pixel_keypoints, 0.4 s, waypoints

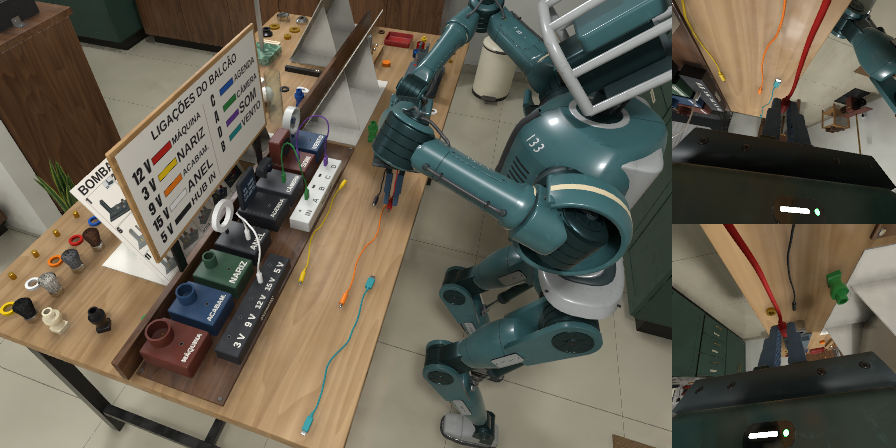R 214 -299 1295, 15 12 98, -97 -18 17, 10. L 131 -57 1068, -15 97 18, 97 18 -17, 10. Base. Camera 886, 0 -68 -73

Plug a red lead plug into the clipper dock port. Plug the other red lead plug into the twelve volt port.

R573320500576345501570343499 L562387500558464501549462499 B500512500
